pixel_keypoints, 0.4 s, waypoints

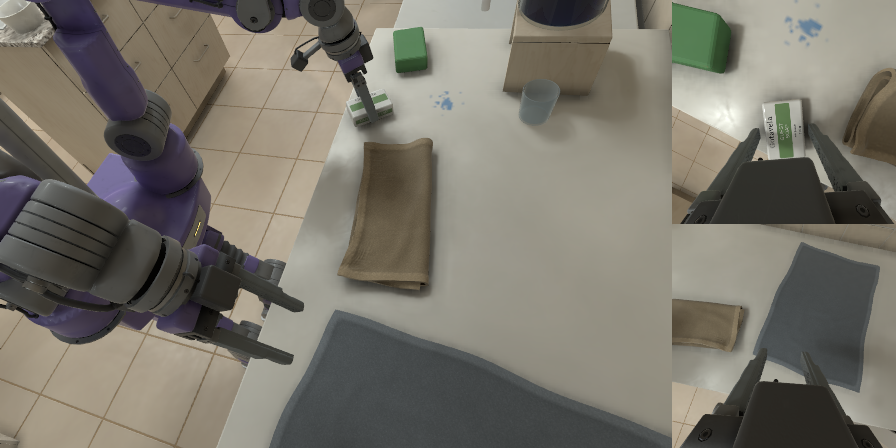R -56 121 460, 66 47 59, -16 85 -49, 49. L 61 -244 815, 35 45 82, 28 79 -55, 70. Camera 594, -18 -52 -84

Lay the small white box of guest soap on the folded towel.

R360599500 L511254509
